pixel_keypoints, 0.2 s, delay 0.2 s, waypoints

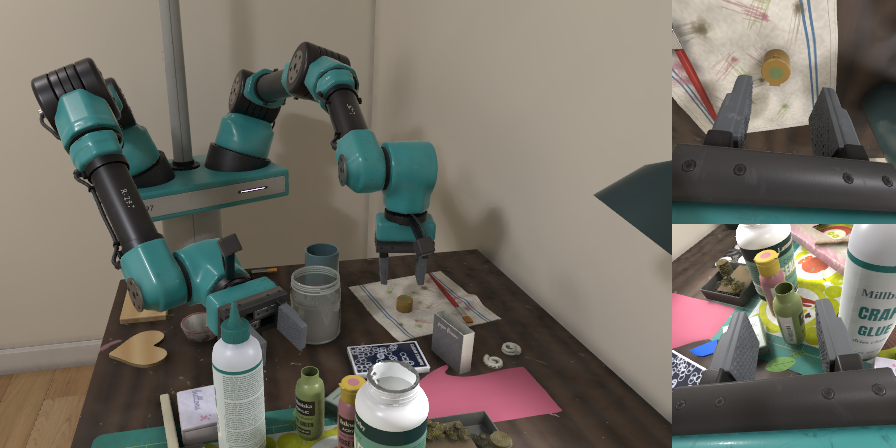R -73 147 705, 63 42 -66, -77 22 -60, 50. L 113 85 958, -2 93 36, -100 -2 1, 50. Camera 1258, 1 -93 -37

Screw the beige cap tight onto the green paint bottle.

R403629493475688492429719491 L572490506
